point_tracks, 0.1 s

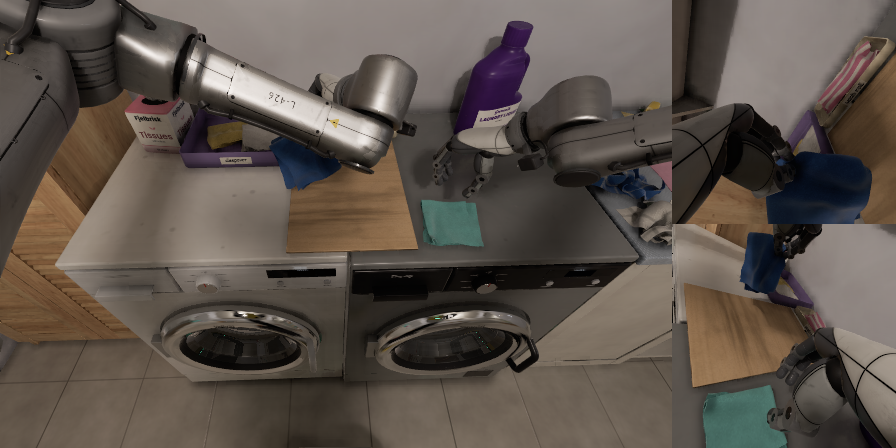R 237 -79 649, -4 63 78, -72 -56 42, 39, tips 14 23 134, 25 79 135, 7 78 135, -11 79 132. L -40 -186 633, -51 40 76, 8 91 -42, 0, tips 18 -47 132, 25 -61 135, 6 -63 135, -11 -59 132. Base. Head 0 49. Camera 552, 0 -66 -76
0: (476.3, 132.7, 0.556)
1: (466.8, 191.1, 0.637)
2: (441.1, 176.0, 0.662)
3: (0.014, 0.023, 0.134)
4: (0.025, 0.079, 0.135)
5: (0.007, 0.078, 0.135)
6: (-0.011, 0.079, 0.132)
10: (347.9, 82.6, 0.542)
11: (314.6, 131.3, 0.629)
12: (314.0, 123.3, 0.637)
13: (0.018, -0.047, 0.132)
14: (0.025, -0.061, 0.135)
15: (0.006, -0.063, 0.135)
16: (-0.011, -0.059, 0.132)
base: (0.000, 0.000, 0.000)
head: (0.000, 0.851)

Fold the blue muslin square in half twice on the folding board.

0: (476.1, 132.7, 0.556)
1: (466.7, 191.1, 0.637)
2: (440.9, 176.0, 0.662)
3: (0.014, 0.022, 0.134)
6: (-0.011, 0.080, 0.132)
10: (347.7, 82.7, 0.542)
11: (314.5, 131.5, 0.629)
12: (313.9, 123.4, 0.637)
13: (0.019, -0.061, 0.126)
14: (0.023, -0.051, 0.131)
15: (0.006, -0.057, 0.133)
16: (-0.011, -0.058, 0.132)
